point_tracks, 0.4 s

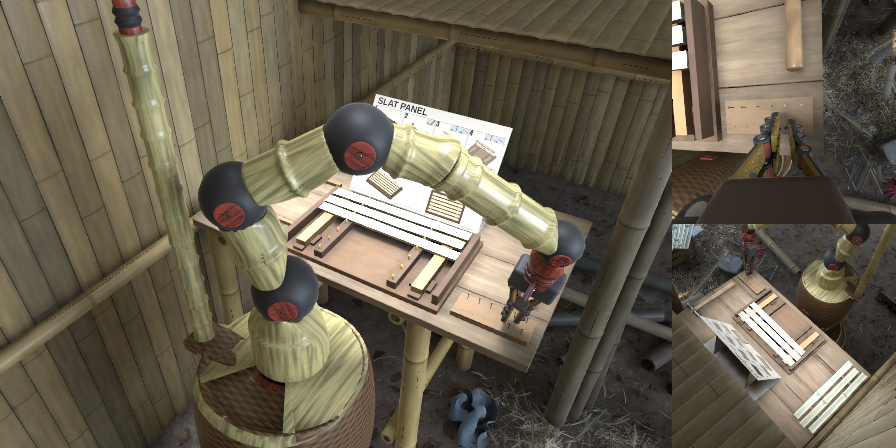R 390 196 1168, -2 59 81, 83 46 -32, 11. Base. Camera 1713, -2 -80 -61
0: (530.7, 285.7, 1.071)
1: (506.8, 309.0, 1.173)
2: (520.1, 316.4, 1.163)
base: (0.000, 0.000, 0.000)

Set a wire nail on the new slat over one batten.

0: (535.5, 285.2, 1.081)
1: (506.3, 311.1, 1.177)
2: (519.2, 318.9, 1.168)
